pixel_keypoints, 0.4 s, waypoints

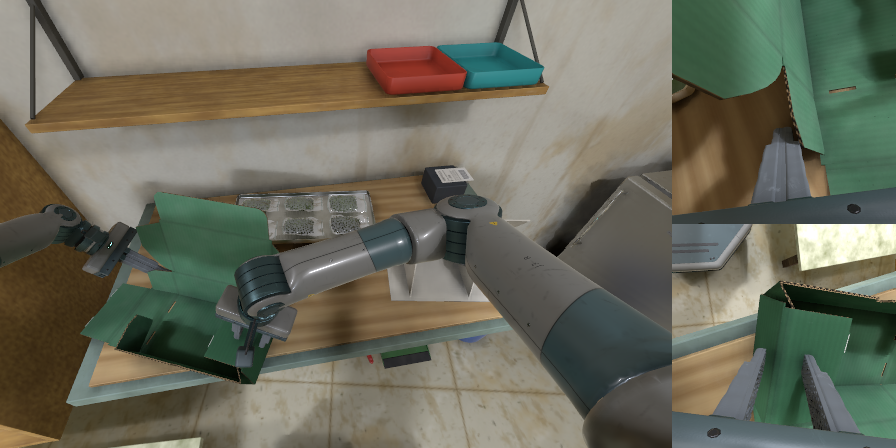R -178 236 625, -29 57 77, -93 -36 -8, 43. L -468 137 815, 61 53 59, -17 81 -56, 0. Base. Head 0 46. Camera 1539, 0 -69 -72

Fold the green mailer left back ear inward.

R419640514428674512404661515 L272556465318592468322581468 B500500500
